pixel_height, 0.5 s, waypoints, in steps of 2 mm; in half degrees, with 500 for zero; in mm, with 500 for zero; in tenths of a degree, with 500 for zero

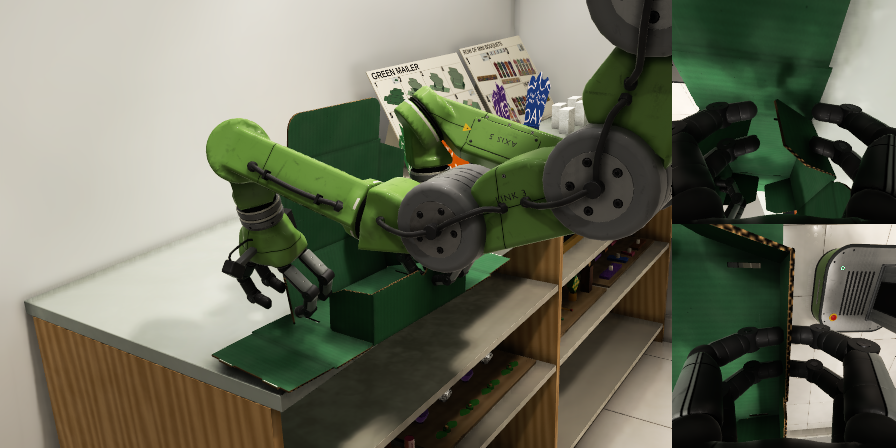R 130 453 1069, 5 100 -4, 79 -6 -61, 0, tips 18 -6 129, 18 8 131, -18 6 130, -18 -9 130. L -92 442 990, 17 96 24, -80 -1 59, 46, tips 18 31 131, 18 -31 130, -18 -31 130, -18 33 131. Base. Camera 1297, -2 31 95, 100 7 0

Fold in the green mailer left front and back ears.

R438282421500499499500t500508495i500480485m500480485r500522485 L308296421500501499500i500500500m500500500r500497500 B499500500
